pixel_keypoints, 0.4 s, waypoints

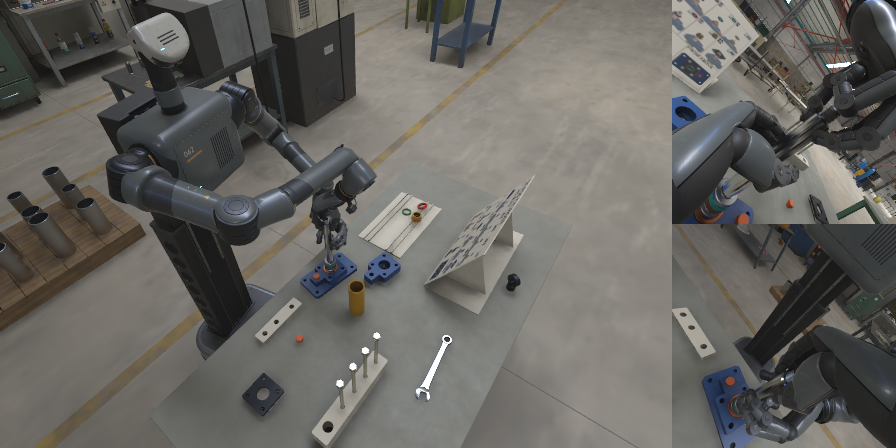R -30 7 1155, 5 72 70, -96 -15 22, 17, tips 17 30 123, 25 61 124, 6 65 124, -14 43 56. L -31 57 1194, -40 69 -61, -91 -25 31, 28, tips 17 -25 124, 26 -69 125, 6 -69 125, -13 -40 66. Base. Camera 1839, -6 -71 -70

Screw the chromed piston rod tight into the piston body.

R487457502491504500487499503t501511497i500494498m500495498r500500500 L504487500482521501497529499t500500500i500499500m500500500r500500501 B500500500
